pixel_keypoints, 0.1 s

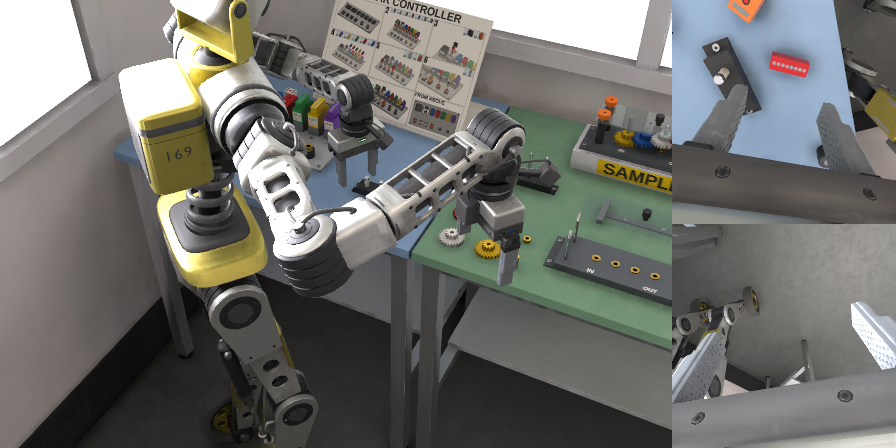R 219 40 1266, 4 75 66, 38 60 -70, 110. L 46 -105 1821, 3 74 67, -87 35 -34, 61. Base. Camera 1232, -4 -75 -67

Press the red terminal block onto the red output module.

R652444500 L520362496505440496537422495 B500500500
